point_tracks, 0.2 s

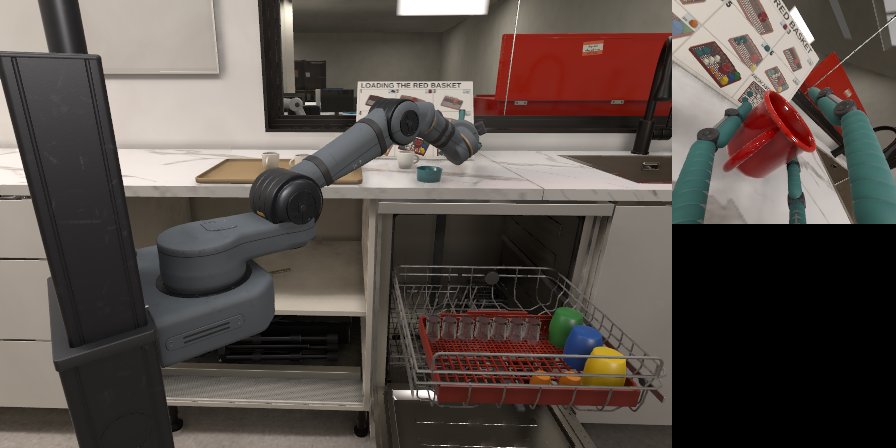R 386 -285 1248, 29 -32 90, 0 -94 -33, 96. Base. Camera 958, 0 -94 -33
0: (458.7, 136.0, 1.140)
1: (457.3, 150.0, 1.267)
2: (461.1, 111.9, 1.229)
base: (0.000, 0.000, 0.000)

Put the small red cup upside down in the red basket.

0: (451.6, 129.5, 1.124)
1: (451.4, 139.0, 1.246)
2: (453.9, 113.3, 1.222)
